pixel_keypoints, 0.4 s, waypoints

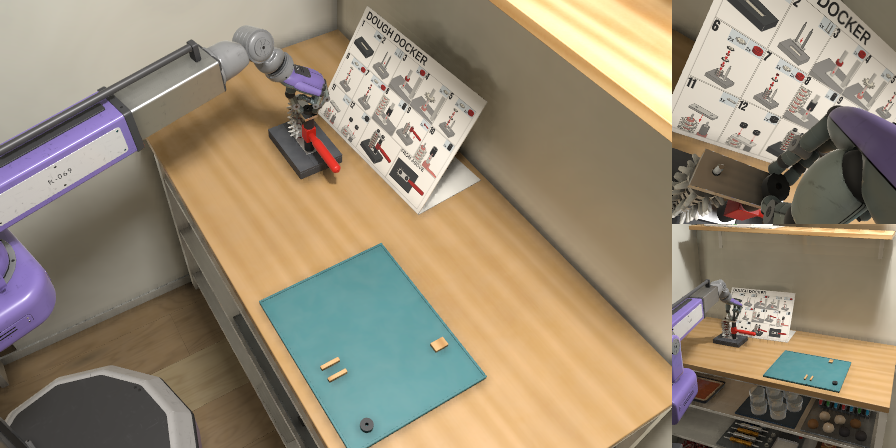R -63 -266 1515, -1 63 78, 97 -18 16, 18, tips 15 30 122, 24 62 123, 6 63 123, -8 28 64, -17 31 56. Base. Camera 1172, 0 -63 -78

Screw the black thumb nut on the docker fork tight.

R470261500466323504476327496t502511497i499495499m500495498r500500499l500500501 B500500500
